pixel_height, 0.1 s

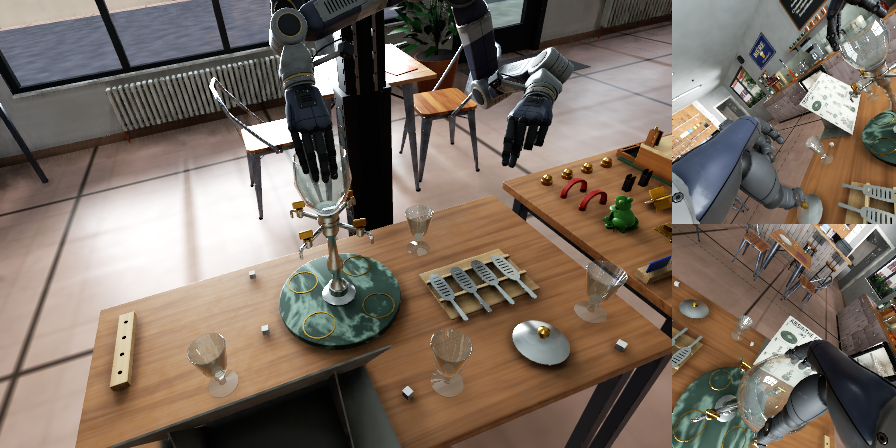R -63 372 694, 0 100 0, 25 0 -97, 96, tips 16 -15 122, 21 107 124, 4 106 125, -12 102 122, -28 101 104. L 313 434 735, -27 86 -42, 47 50 73, 48, tips 15 -4 124, 15 -89 125, 6 -43 74, -10 -40 66, -21 -39 59. Base. Camera 765, -6 61 79, 99 10 0

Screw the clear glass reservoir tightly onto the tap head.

R322160391500520500495t499513503i499496501m500499500r500500500l500500499 L509159331500500500499t500500500m500500500r500500500l500500500 B500500500
